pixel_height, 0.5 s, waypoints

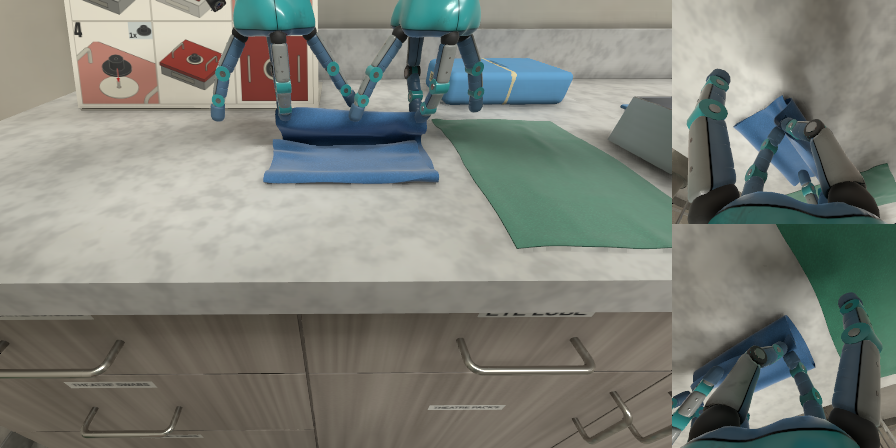R 99 110 355, 0 100 0, 22 0 -97, 0, tips 0 -4 124, 76 0 122, 0 8 124, -78 0 121. L -62 110 357, 0 100 0, -23 0 97, 0, tips 0 5 123, 75 0 122, 0 -8 123, -85 0 118. Base. Head 0 39. Camera 166, 0 63 78, 100 0 0

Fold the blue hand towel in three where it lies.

R419137034500500500500t500511494i499500500m500485492r502500501 L279137032500500500499t500492496i500500500m500513493r499500500 B500500500
